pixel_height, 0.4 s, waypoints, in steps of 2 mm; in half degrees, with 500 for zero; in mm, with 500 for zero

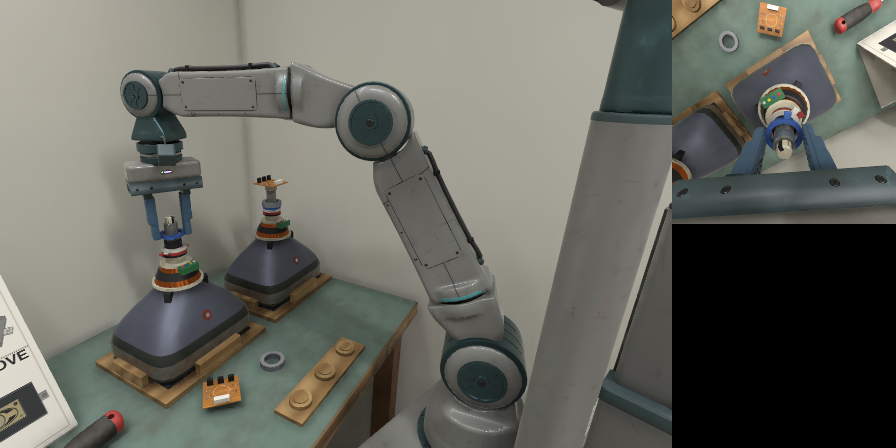R -284 238 626, 0 100 0, -83 0 -56, 41. Camera 1247, 1 33 94, 100 -2 0

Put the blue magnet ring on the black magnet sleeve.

R171230503500500500494
